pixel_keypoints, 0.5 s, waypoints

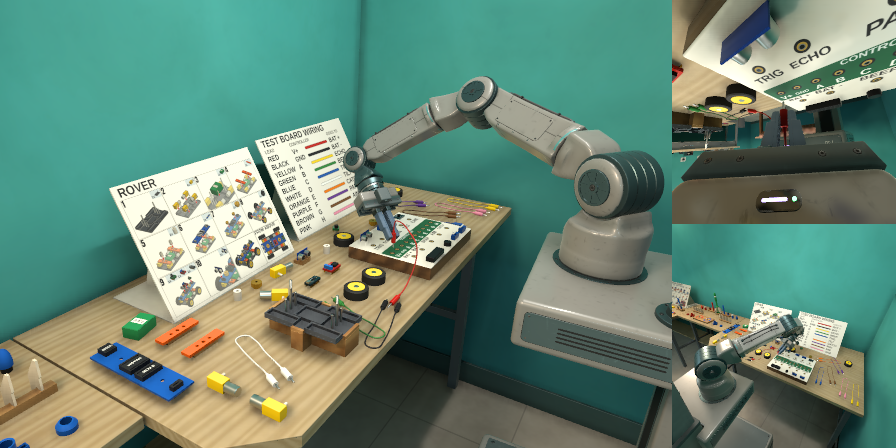R 140 26 1335, 35 87 -35, 88 -17 45, 10. Base. Camera 609, 2 -93 -38

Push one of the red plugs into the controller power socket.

R537454500551514502557512498 B500500500
